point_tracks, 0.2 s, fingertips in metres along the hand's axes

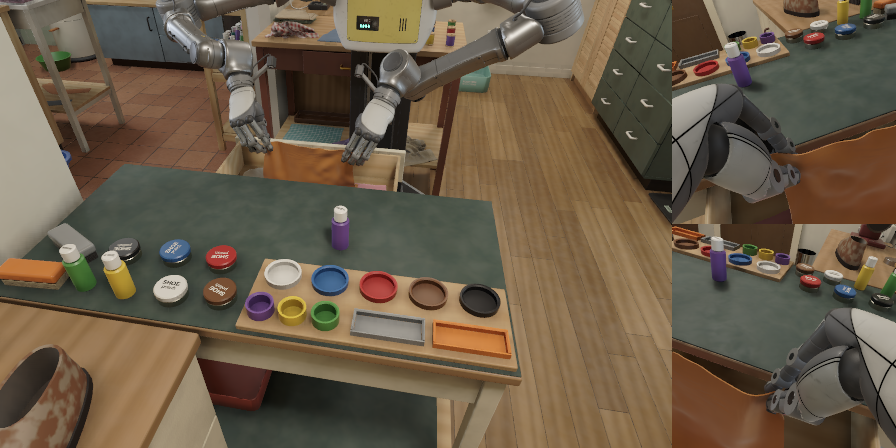R -174 -194 1070, 39 78 48, -18 58 -80, 0, tips 17 42 136, 25 54 136, 6 52 136, -11 52 131. L 33 -164 1046, -41 70 59, 18 -58 80, 0, tips 18 -45 134, 25 -59 136, 7 -57 135, -11 -52 131. Base. Camera 1376, 0 -78 -63
0: (241.1, 100.7, 1.012)
1: (266.4, 143.4, 1.078)
2: (263.9, 146.9, 1.062)
3 thumb: (0.017, 0.042, 0.136)
4 index: (0.025, 0.054, 0.136)
5 middle: (0.006, 0.052, 0.136)
6 ring: (-0.011, 0.052, 0.131)
10: (371.2, 113.9, 0.975)
11: (349.2, 153.7, 1.054)
12: (347.9, 157.5, 1.038)
13 thumb: (0.018, -0.045, 0.134)
14 index: (0.025, -0.059, 0.136)
15 middle: (0.007, -0.057, 0.135)
16 ring: (-0.011, -0.052, 0.131)
base: (0.000, 0.000, 0.000)

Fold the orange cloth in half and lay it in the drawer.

0: (241.5, 101.1, 1.015)
1: (266.7, 143.6, 1.081)
2: (264.2, 147.1, 1.065)
3 thumb: (0.019, 0.059, 0.130)
4 index: (0.023, 0.044, 0.132)
5 middle: (0.006, 0.048, 0.134)
10: (371.1, 114.2, 0.977)
11: (349.2, 154.0, 1.056)
12: (347.9, 157.7, 1.040)
13 thumb: (0.019, -0.054, 0.131)
14 index: (0.023, -0.050, 0.133)
15 middle: (0.006, -0.056, 0.133)
